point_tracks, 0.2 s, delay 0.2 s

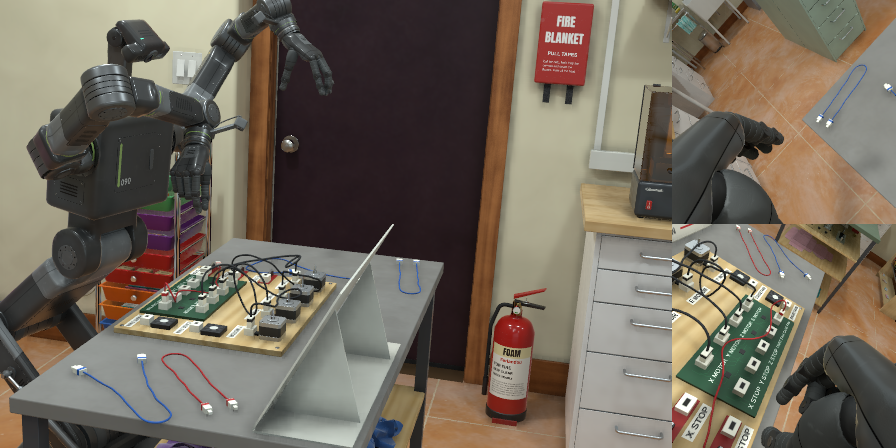R -300 -40 1999, 11 98 16, -23 18 -96, 11, tips 15 29 125, 15 66 126, 6 44 74, -10 40 66, -21 39 59. L -84 -345 2272, -5 97 25, -88 -16 45, 96, tips 15 12 123, 21 -106 124, 4 -106 125, -13 -107 122, -28 -104 102. Base. Camera 1498, 5 -97 -25
0: (193.3, 151.5, 1.979)
1: (203.2, 203.7, 2.014)
2: (198.0, 206.0, 1.984)
3: (0.015, 0.029, 0.125)
4: (0.015, 0.066, 0.126)
5: (0.006, 0.044, 0.074)
6: (-0.010, 0.040, 0.066)
7: (-0.021, 0.039, 0.059)
10: (304.2, 39.1, 2.242)
11: (282.6, 85.1, 2.298)
12: (322.0, 89.5, 2.246)
13: (0.015, 0.012, 0.123)
14: (0.021, -0.106, 0.124)
15: (0.004, -0.106, 0.125)
16: (-0.013, -0.107, 0.122)
17: (-0.028, -0.104, 0.102)
base: (0.000, 0.000, 0.000)

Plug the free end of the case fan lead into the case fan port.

0: (206.7, 167.7, 2.041)
1: (214.9, 218.0, 2.078)
2: (204.2, 220.2, 2.056)
4: (0.015, 0.067, 0.125)
10: (304.0, 38.8, 2.243)
11: (282.4, 84.8, 2.299)
12: (321.8, 89.1, 2.246)
